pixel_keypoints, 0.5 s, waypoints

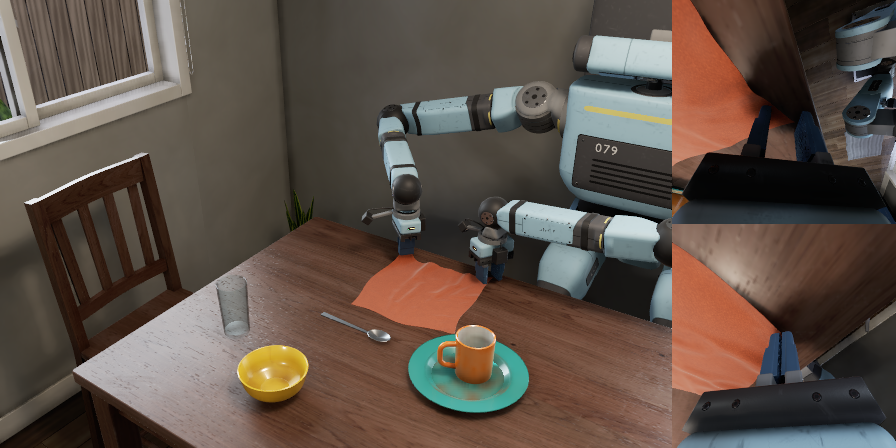R 183 65 1797, 4 88 47, -16 -46 87, 1. L 382 126 1710, 3 88 47, 93 -19 30, 32. Camera 939, -3 -88 -47

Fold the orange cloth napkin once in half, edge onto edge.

R569475500569538502567534498 L655513502654575498647577504
